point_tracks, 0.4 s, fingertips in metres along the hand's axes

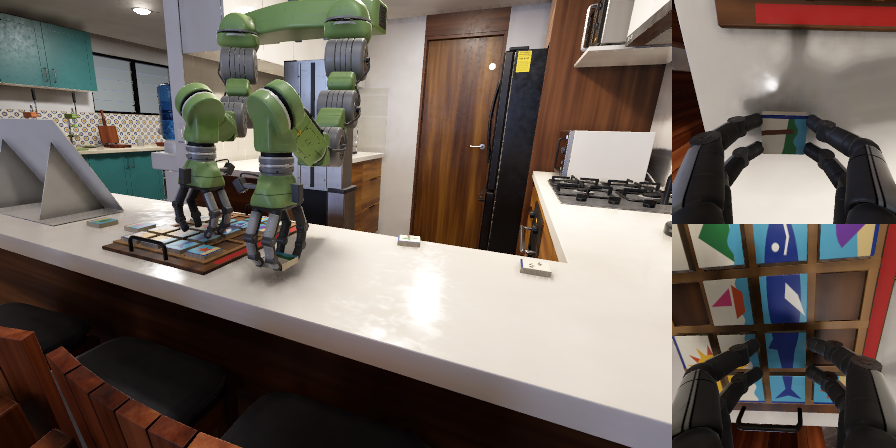R -294 7 801, -9 95 29, 88 21 -42, 51, tips 19 -34 146, 18 34 146, -18 33 146, -18 -34 146. L -104 57 656, -2 97 26, 44 -22 87, 46, tips 18 31 146, 18 -31 146, -18 -31 146, -18 31 146. Base. Camera 1225, 2 -97 -26
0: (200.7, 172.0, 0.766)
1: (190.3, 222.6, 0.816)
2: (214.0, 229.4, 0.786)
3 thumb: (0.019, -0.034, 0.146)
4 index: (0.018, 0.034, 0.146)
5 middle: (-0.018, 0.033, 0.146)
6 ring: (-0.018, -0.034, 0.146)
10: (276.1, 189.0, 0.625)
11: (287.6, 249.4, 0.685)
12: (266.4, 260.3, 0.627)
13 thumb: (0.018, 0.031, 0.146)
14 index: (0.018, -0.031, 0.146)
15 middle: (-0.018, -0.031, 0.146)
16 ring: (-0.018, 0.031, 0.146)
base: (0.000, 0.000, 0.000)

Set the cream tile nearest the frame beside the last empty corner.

0: (183.0, 165.2, 0.789)
1: (180.5, 215.3, 0.845)
2: (194.3, 221.9, 0.796)
3 thumb: (0.019, -0.035, 0.146)
5 middle: (-0.018, 0.034, 0.146)
10: (266.4, 176.1, 0.673)
11: (277.8, 235.1, 0.724)
12: (257.3, 240.8, 0.685)
13 thumb: (0.018, 0.015, 0.142)
14 index: (0.018, -0.007, 0.139)
15 middle: (-0.018, -0.009, 0.140)
16 ring: (-0.018, 0.010, 0.140)
